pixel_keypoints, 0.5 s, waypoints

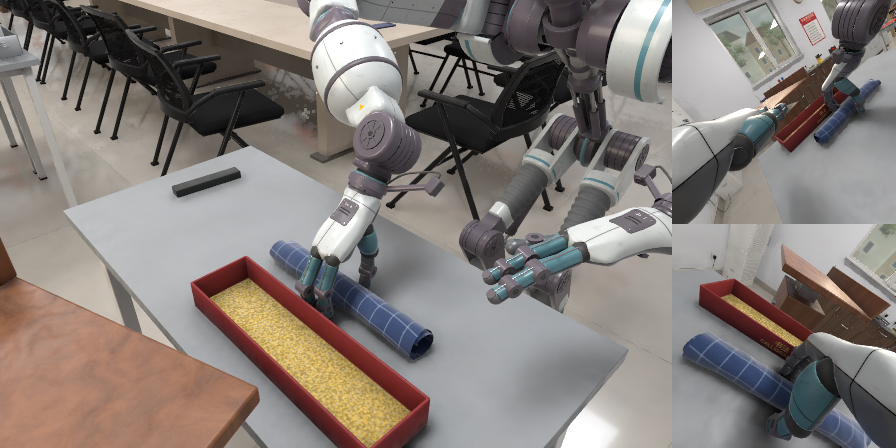R 14 112 854, 2 84 54, -74 38 -56, 72, tips 21 12 153, 30 104 155, 6 104 155. L 289 111 680, -34 85 40, 88 14 45, 35, tips 73 -128 92, 38 -177 120, 6 -189 126. Base. Camera 1363, -2 -84 -55

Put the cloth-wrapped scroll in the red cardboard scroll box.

R507511501525585498490617505t500506500i500494500m500494500 L768510500731627499704623501t500500500i500501501m500500501 B500500500
